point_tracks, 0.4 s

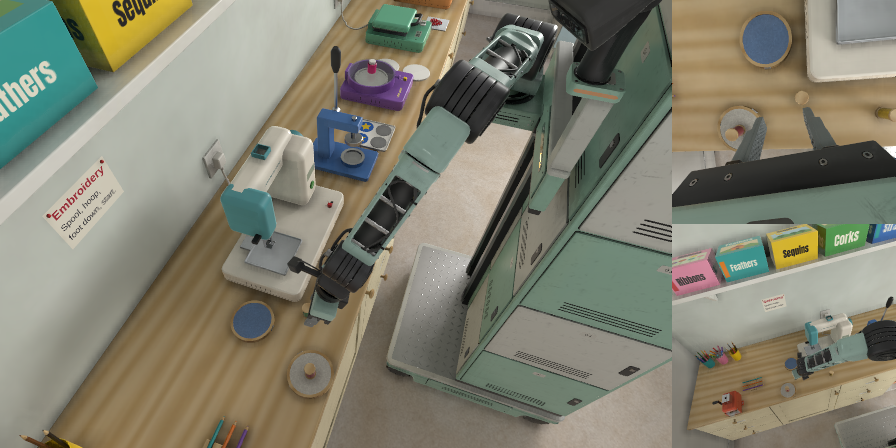R -51 191 930, -33 51 79, 19 -79 59, 52. Camera 966, 0 -60 -80
0: (329.2, 287.5, 0.836)
1: (308.5, 323.4, 0.909)
2: (315.5, 294.2, 0.952)

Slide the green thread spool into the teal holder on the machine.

0: (326.9, 285.2, 0.861)
1: (305.6, 317.6, 0.939)
2: (316.6, 290.5, 0.980)
